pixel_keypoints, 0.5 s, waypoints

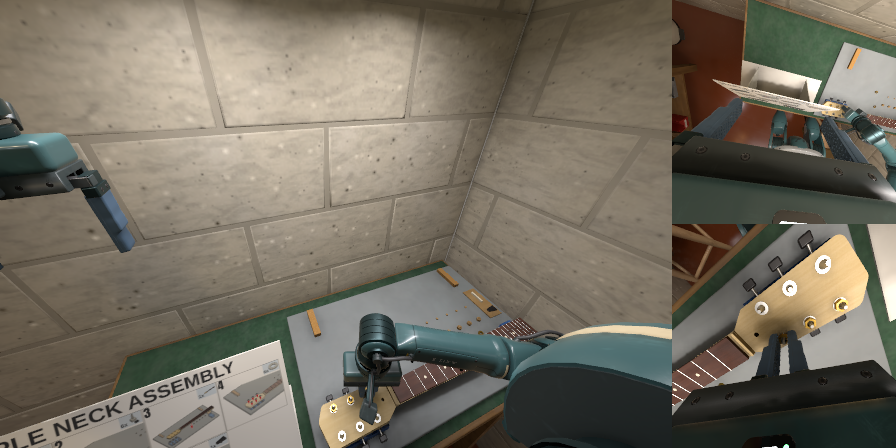R 69 373 504, -1 85 53, -100 0 -1, 12. L -315 32 254, 0 85 53, 93 -20 32, 110. Base. Head -22 32. Camera 650, 0 -85 -53

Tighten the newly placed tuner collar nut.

R535705499534747499526745501 L136376499 B500500500
